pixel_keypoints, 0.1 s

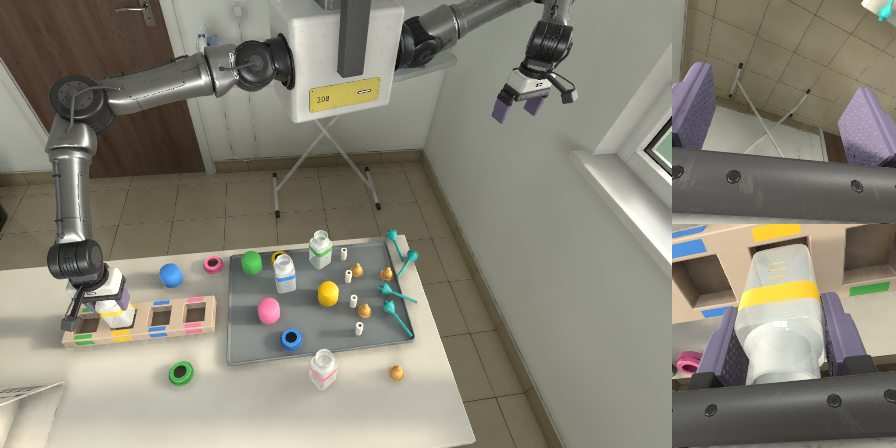R -528 183 888, -6 65 76, -99 7 -14, 51. L 451 -282 951, -5 65 76, -92 27 -30, 94. Base. Camera 940, 5 -65 -76

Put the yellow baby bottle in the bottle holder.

R257580516291619514264622515 L699262500 B500500500
